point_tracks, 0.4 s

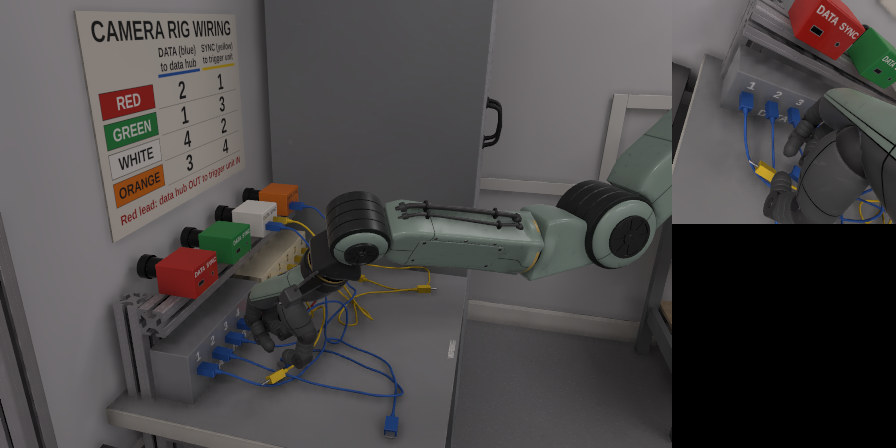R -80 193 768, -1 93 36, -73 -25 64, 11, tips 23 35 129, 23 78 130, 8 52 89, -13 48 80. Camera 512, 0 -93 -36
0: (277.4, 282.1, 0.725)
1: (286.7, 360.1, 0.759)
2: (272.9, 351.3, 0.778)
3: (0.023, 0.035, 0.129)
4: (0.023, 0.078, 0.130)
5: (0.008, 0.052, 0.089)
6: (-0.013, 0.048, 0.080)

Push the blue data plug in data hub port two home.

0: (275.6, 302.2, 0.738)
1: (280.9, 377.6, 0.772)
2: (272.7, 371.3, 0.785)
3: (0.023, 0.040, 0.127)
4: (0.024, 0.071, 0.128)
5: (0.008, 0.052, 0.087)
6: (-0.013, 0.048, 0.077)
